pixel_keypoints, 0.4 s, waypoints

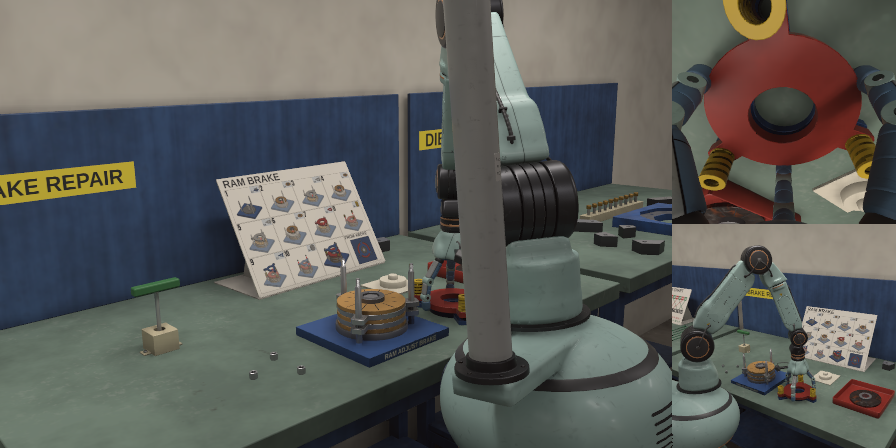R 252 158 1423, 3 98 21, -84 -9 54, 124, tips 0 -71 148, 60 35 148, -60 34 148. Base. Camera 491, -3 -98 -21

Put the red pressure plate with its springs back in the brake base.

R609442470636534469583522473t500538500i449471493m550471494 B500500500
